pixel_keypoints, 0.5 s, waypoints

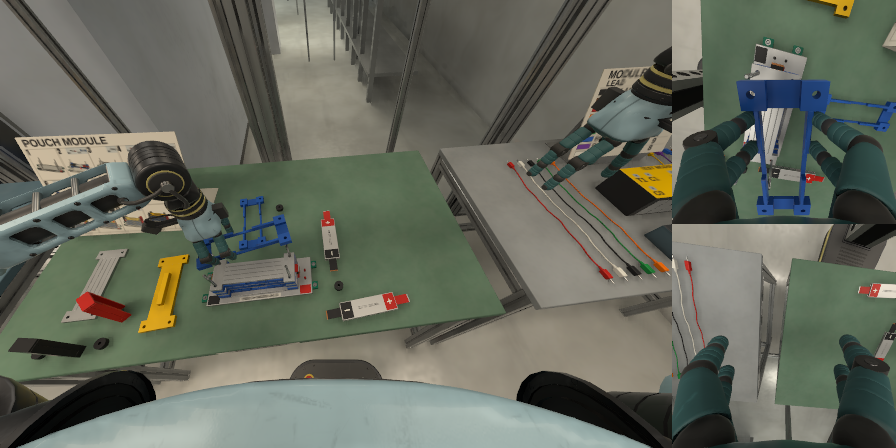R 440 -99 416, 0 58 81, -97 20 -14, 112, tips 19 -66 131, 19 66 131, -19 66 131, -19 -66 131. L -261 47 513, 0 57 82, -34 -77 53, 54, tips 19 34 131, 19 -36 131, -19 -35 131, -19 35 131. Base. Head 0 54. Camera 622, 0 -58 -81

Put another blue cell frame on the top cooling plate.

R806322500762410500704428500t500500500i500500500m500500500r500500500 L360503491388530487383566497t500486498i500521495m500521496r500480496 B500500500
